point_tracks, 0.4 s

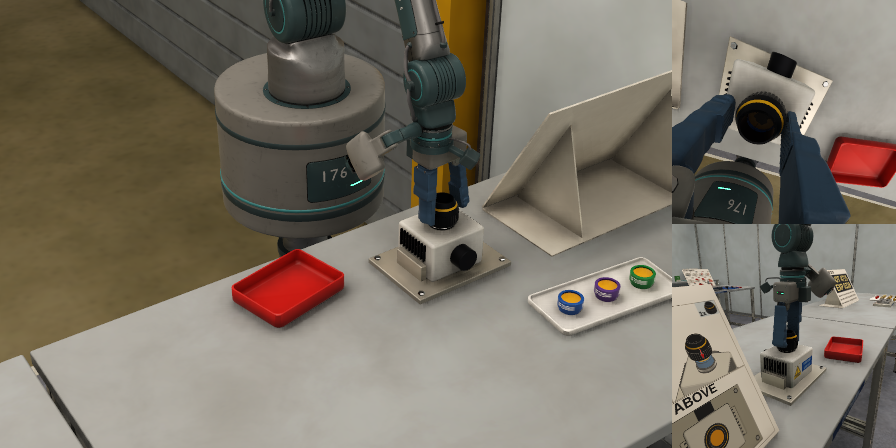R 157 -16 1812, 1 84 54, -79 34 -51, 59. Base. Camera 1082, -1 -84 -54
0: (430.6, 151.2, 1.747)
1: (445.5, 205.9, 1.832)
2: (410.6, 221.8, 1.792)
base: (0.000, 0.000, 0.000)

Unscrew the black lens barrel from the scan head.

0: (431.5, 150.5, 1.747)
1: (443.2, 206.6, 1.829)
2: (414.7, 219.6, 1.796)
